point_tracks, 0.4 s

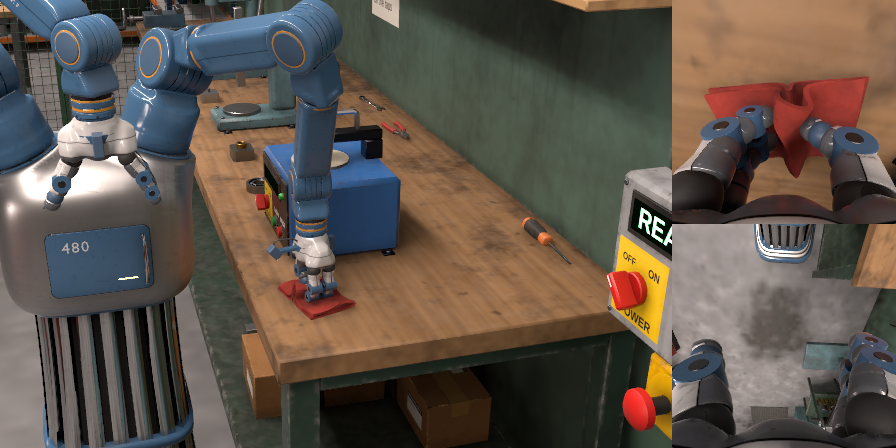R -337 -45 1305, 0 92 40, 96 -11 25, 115, tips 0 -72 116, 15 70 117, -15 70 117. L -44 123 1748, 2 93 37, -46 -32 83, 21, tips 0 27 116, 15 -17 118, -15 -17 118. Camera 1682, 0 -92 -40
0: (93.4, 111.6, 1.258)
1: (54.0, 196.4, 1.289)
2: (149.4, 187.1, 1.322)
3: (0.000, -0.072, 0.116)
4: (0.015, 0.070, 0.117)
5: (-0.015, 0.070, 0.117)
10: (310.5, 229.1, 1.704)
11: (307.6, 282.4, 1.765)
12: (317.0, 290.4, 1.731)
13: (0.000, 0.027, 0.116)
14: (0.015, -0.017, 0.118)
15: (-0.015, -0.017, 0.118)

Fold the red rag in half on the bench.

0: (93.9, 111.7, 1.258)
1: (54.4, 196.5, 1.289)
2: (149.8, 187.3, 1.322)
10: (310.6, 230.8, 1.706)
11: (309.9, 286.0, 1.759)
12: (314.8, 290.2, 1.740)
13: (0.000, 0.028, 0.116)
14: (0.015, -0.007, 0.119)
15: (-0.015, -0.007, 0.120)
